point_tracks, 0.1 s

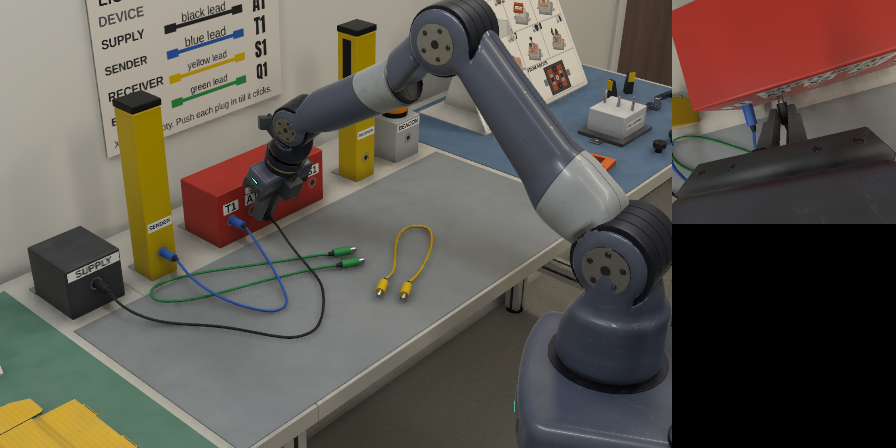R -128 -24 1692, -31 63 71, 69 -36 62, 14. Base. Camera 1660, -1 -87 -49
0: (281.1, 163.5, 1.606)
1: (255.5, 212.8, 1.681)
2: (269.7, 206.1, 1.702)
base: (0.000, 0.000, 0.000)

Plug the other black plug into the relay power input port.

0: (279.6, 163.0, 1.608)
1: (256.7, 210.8, 1.687)
2: (265.2, 206.8, 1.699)
